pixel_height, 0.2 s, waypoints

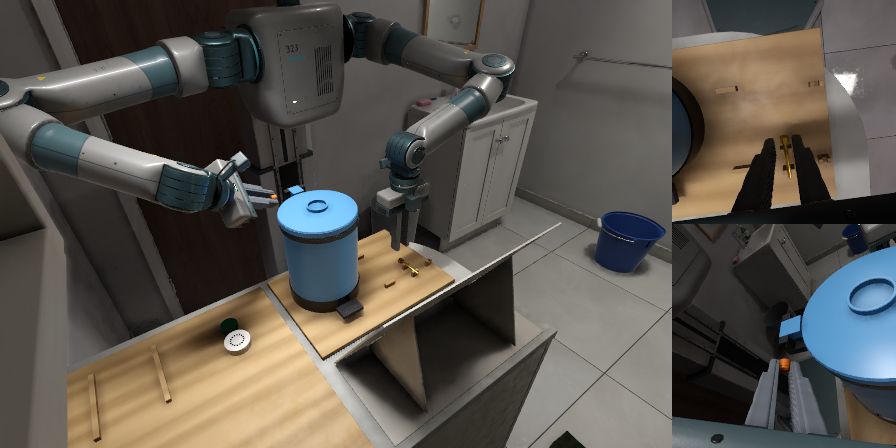R -176 412 726, 36 54 76, 41 64 -65, 13. L 139 573 750, 0 100 1, 83 -1 56, 22. Base. Camera 655, -3 56 83, 100 5 0

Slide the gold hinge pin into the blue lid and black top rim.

R269198244500500500487 L399244076499500500500 B500500500
